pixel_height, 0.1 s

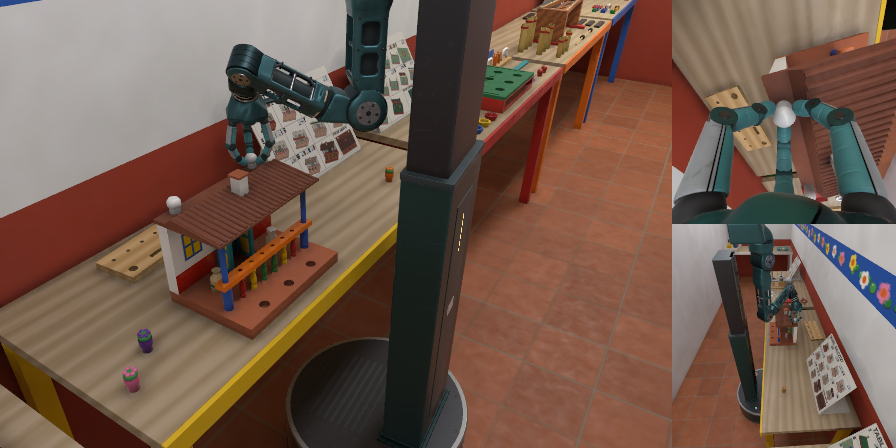R -195 536 1160, 0 100 0, 22 0 -97, 24, tips 0 -20 152, 17 10 153, -17 10 152. Base. Camera 774, 0 53 85, 100 0 0

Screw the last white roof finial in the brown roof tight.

R250156238500500500502t500499500i501501500m499501500 B500500500
